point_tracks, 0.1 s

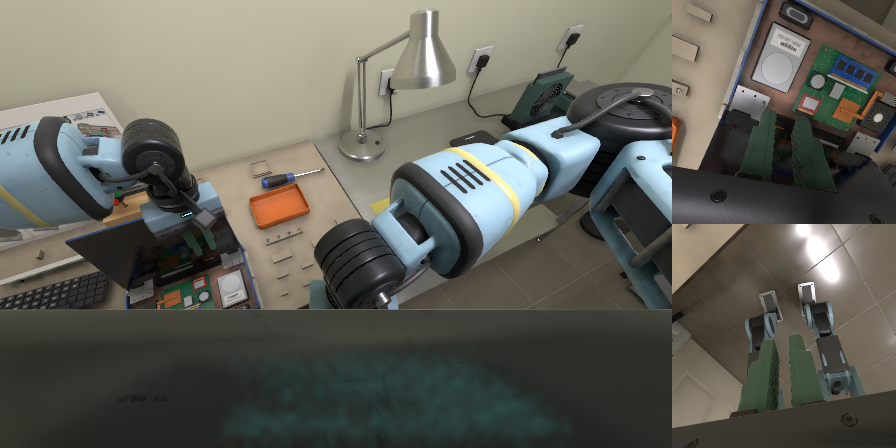R 22 161 433, 0 58 82, 100 0 0, 11. L -259 42 517, -4 68 73, -81 41 -42, 15. Base. Head 0 54. Camera 1417, 0 -58 -81
0: (352.4, 295.3, 0.335)
1: (339.0, 321.3, 0.433)
2: (357.8, 321.3, 0.433)
10: (178.4, 198.8, 0.429)
11: (193.5, 248.7, 0.509)
12: (212.0, 240.6, 0.524)
base: (0.000, 0.000, 0.000)
head: (-0.001, 0.949)

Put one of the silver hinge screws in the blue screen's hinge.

0: (352.5, 295.2, 0.335)
1: (339.1, 321.2, 0.433)
2: (357.8, 321.2, 0.433)
10: (194.6, 199.9, 0.442)
11: (206.1, 246.6, 0.525)
12: (224.5, 240.8, 0.537)
head: (-0.002, 0.949)
